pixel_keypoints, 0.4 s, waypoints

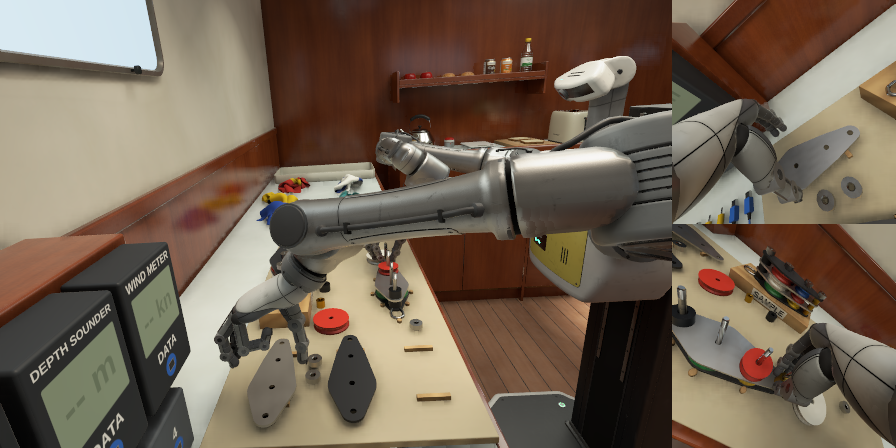R 125 85 960, 6 95 32, -100 6 2, 8, tips 16 36 134, 25 58 135, 7 63 136, -11 47 60. L -104 200 591, 4 95 32, 100 -3 -2, 88, tips 10 1 134, 26 -103 136, 7 -103 136, -11 -43 71. Base. Camera 1269, -6 -95 -32

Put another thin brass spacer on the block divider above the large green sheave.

R548478499555545499541547499t500499500i500501500m500501500r500500500 L425588499466690499399694499t500499500i500500500m500501500r500500500 B500500499
